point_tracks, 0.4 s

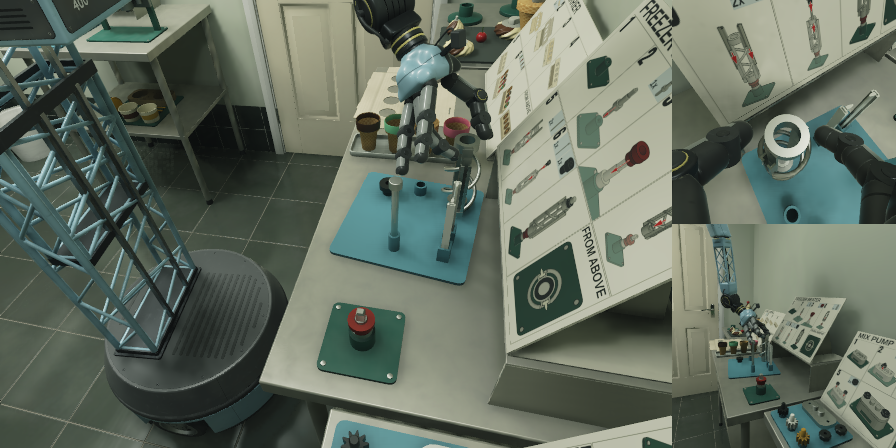R 226 -149 720, 52 86 0, -79 48 -39, 61, tips 0 -43 176, 30 125 157, 0 41 178, -30 125 157. Camera 588, -8 -70 -71
0: (429.3, 78.4, 0.720)
1: (480.1, 128.5, 0.736)
2: (449.1, 146.8, 0.704)
3: (0.000, -0.043, 0.176)
4: (0.030, 0.125, 0.157)
5: (0.000, 0.041, 0.178)
6: (-0.030, 0.125, 0.157)

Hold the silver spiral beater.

0: (429.0, 79.0, 0.720)
1: (479.0, 129.4, 0.735)
2: (449.8, 146.9, 0.705)
3: (0.000, -0.040, 0.176)
5: (0.000, 0.037, 0.178)
